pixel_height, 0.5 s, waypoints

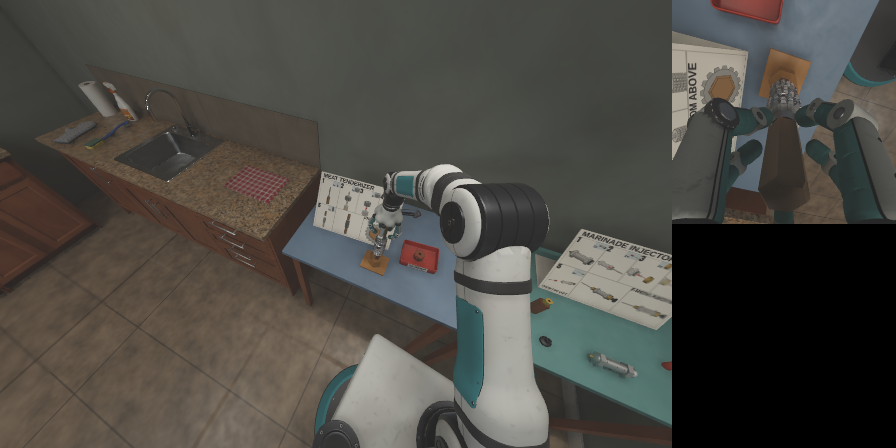R 191 720 525, 0 100 -1, -88 0 -48, 45, tips 0 -30 147, 29 -10 147, 18 24 147, -18 25 147, -29 -10 147. Base. Camera 982, 0 79 62, 100 0 0

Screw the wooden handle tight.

R383231262500421500501i500500500m500500500r501501500l501500500 B500500500
